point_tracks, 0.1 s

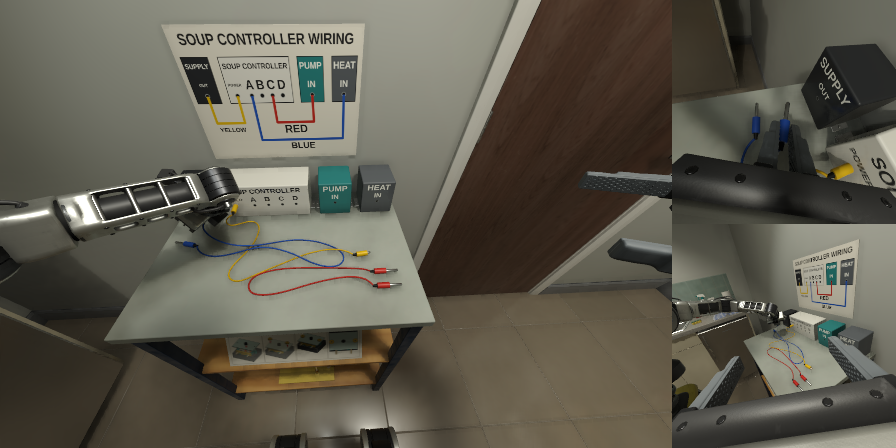R 299 -14 243, -89 -20 40, 43 -65 62, 110. L -353 -12 570, -64 28 72, 41 -66 63, 13. Base. Camera 1306, 0 -71 -70
0: (801.5, 234.2, 0.195)
1: (634.5, 254.0, 0.203)
2: (592.7, 178.1, 0.284)
10: (207.2, 202.0, 0.484)
11: (201.3, 214.2, 0.581)
12: (191.0, 222.6, 0.560)
base: (0.000, 0.000, 0.000)

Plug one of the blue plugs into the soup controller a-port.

0: (801.8, 234.2, 0.195)
1: (634.7, 254.1, 0.202)
2: (592.9, 178.1, 0.284)
10: (208.2, 202.8, 0.483)
11: (201.1, 215.6, 0.577)
12: (194.7, 220.7, 0.565)
